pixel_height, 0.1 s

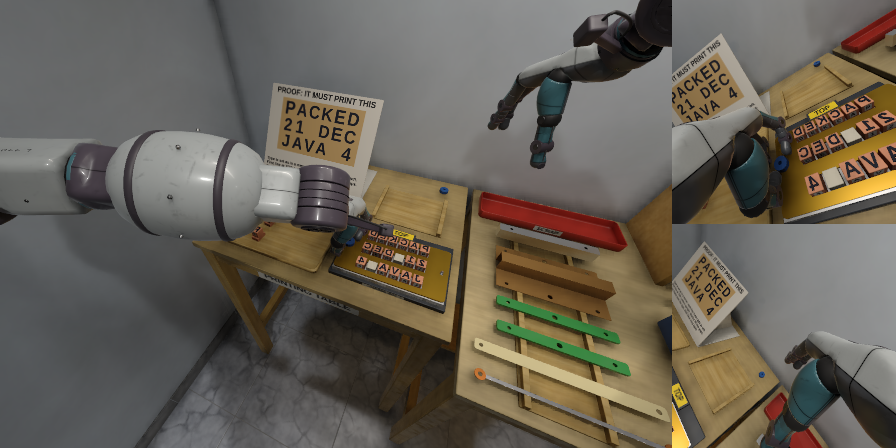R 343 240 460, 0 100 0, -5 0 100, 119, tips 21 -14 152, 30 130 154, 6 130 154. L 29 465 389, 0 100 0, -25 0 -97, 6, tips 9 -39 133, 41 -75 135, 8 -55 90. Base. Head -3 46. Camera 493, 0 72 70, 100 0 0

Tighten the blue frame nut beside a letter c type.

R516137254t500500500i500500500m500500500 L347242028500500500507t513505500i489494500m500500499 B500500500
